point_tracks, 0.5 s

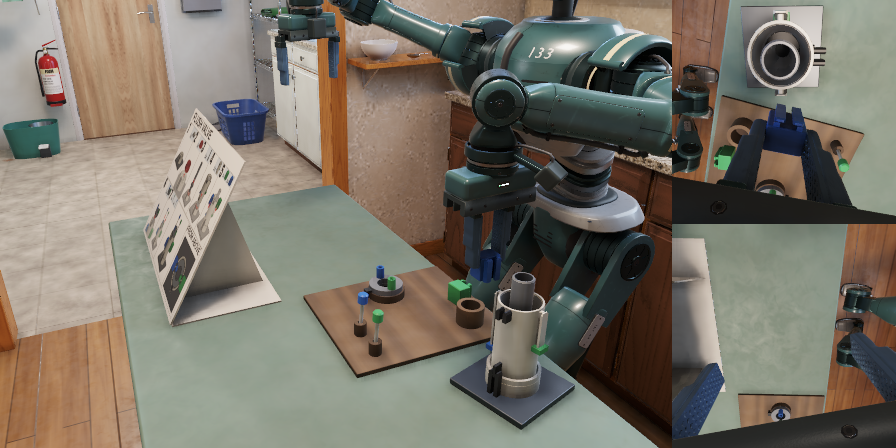R -55 -308 1225, 3 92 40, 81 -26 53, 110. L 199 41 789, 3 91 40, -91 19 -37, 31. Base. Camera 546, -3 -91 -40
0: (305.7, 13.1, 1.177)
1: (281.7, 78.4, 1.190)
2: (333.9, 70.7, 1.259)
10: (491.0, 167.7, 0.741)
11: (468.6, 257.5, 0.780)
12: (499.8, 249.3, 0.799)
base: (0.000, 0.000, 0.000)

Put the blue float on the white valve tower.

0: (305.6, 13.2, 1.177)
1: (281.6, 78.5, 1.190)
2: (333.8, 70.8, 1.260)
10: (499.2, 172.2, 0.736)
11: (487.1, 260.4, 0.779)
12: (496.8, 255.8, 0.790)
